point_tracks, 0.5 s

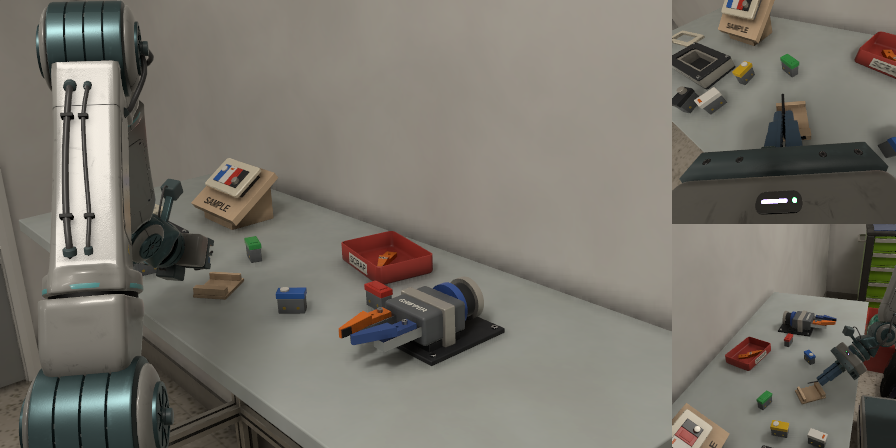R -225 63 1361, 27 23 93, 96 4 -29, 3. Camera 550, -7 -94 -33
0: (165.5, 246.2, 1.249)
1: (192.9, 260.4, 1.365)
2: (205.7, 261.1, 1.358)

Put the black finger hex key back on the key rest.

0: (167.3, 249.2, 1.253)
1: (189.5, 263.1, 1.371)
2: (210.9, 264.3, 1.360)
